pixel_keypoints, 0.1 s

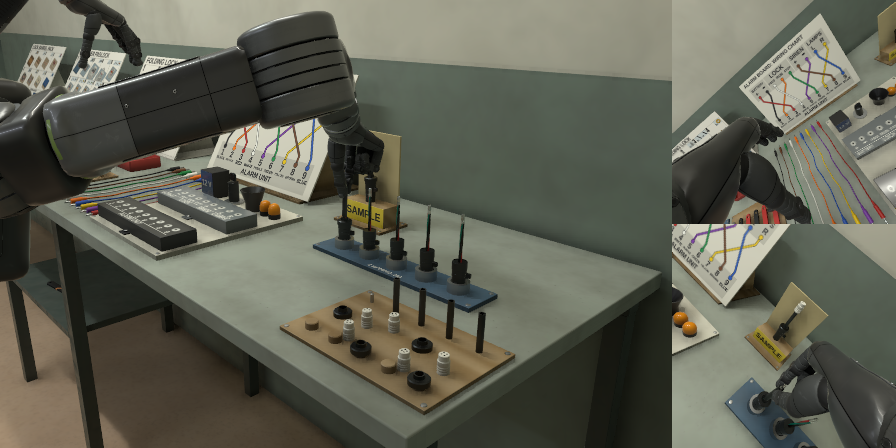R 17 -62 1054, -5 91 41, 51 -33 79, 0, tips 16 38 125, 17 56 127, 7 44 67, -10 42 59, -22 40 53. L -467 -338 1281, 0 95 32, -74 22 -64, 96, tips 15 12 123, 21 -106 124, 4 -106 125, -13 -107 122, -28 -104 102. Base. Camera 1197, 0 -95 -32

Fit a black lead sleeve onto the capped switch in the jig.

R513346502t500509498i501491497m500500500r500500500l501500500 L269165500 B500500500
